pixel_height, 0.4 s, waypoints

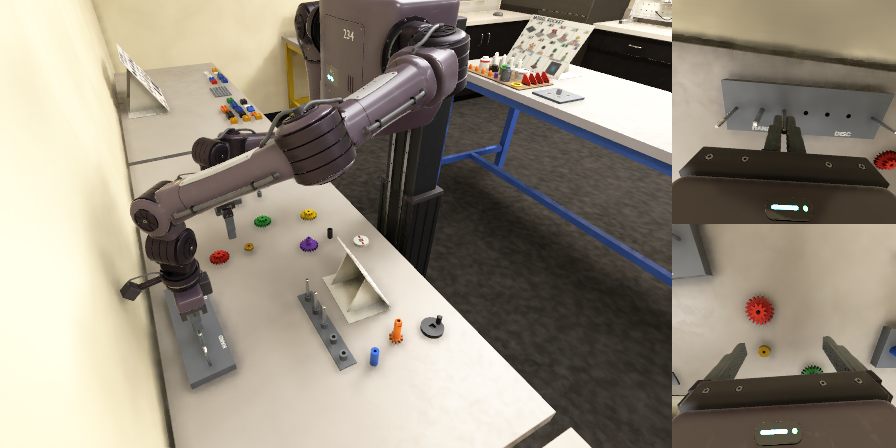R -301 617 828, 0 100 0, -50 0 87, 110. L -287 633 504, -1 100 0, -49 0 87, 7. Base. Camera 699, 0 60 80, 100 0 0

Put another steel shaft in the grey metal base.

R224221082500500500500 L197323060500500500493 B500500500
